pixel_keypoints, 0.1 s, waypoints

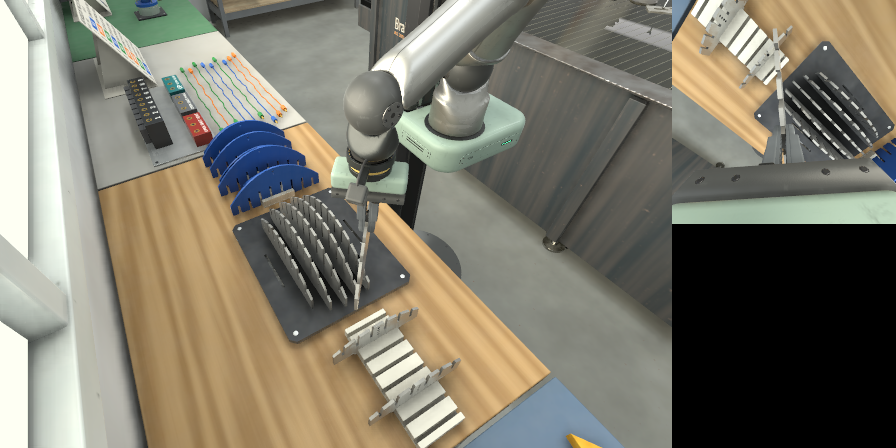R 53 -1 624, 3 68 74, -98 -12 14, 5. Base. Camera 674, -2 -67 -74

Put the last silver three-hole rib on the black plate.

R525377548528461545518462539 B499500500
